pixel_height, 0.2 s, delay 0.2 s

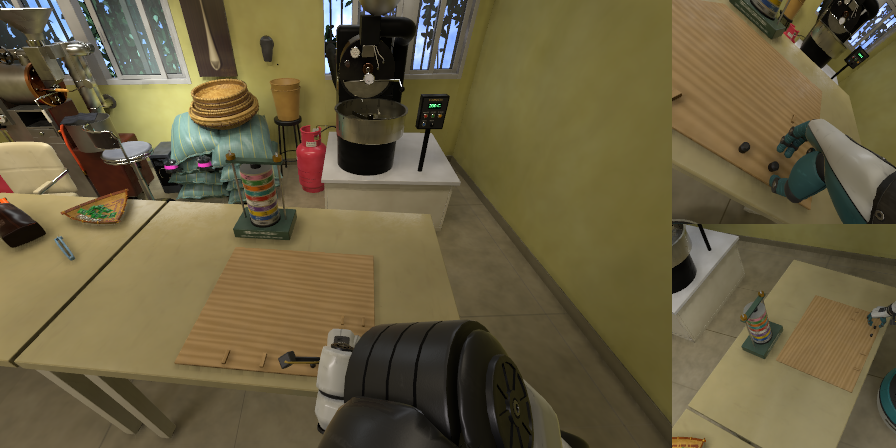R -1 706 340, 0 100 0, 8 0 100, 34, tips 15 22 124, 24 71 125, 6 71 125, -10 40 66, -22 39 59. Base. Head -62 38. Camera 748, 0 62 78, 100 0 0

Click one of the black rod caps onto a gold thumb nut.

R336364024500500500492t500502500i500499500m500500499r500500501l501500501 B500500500 E501500
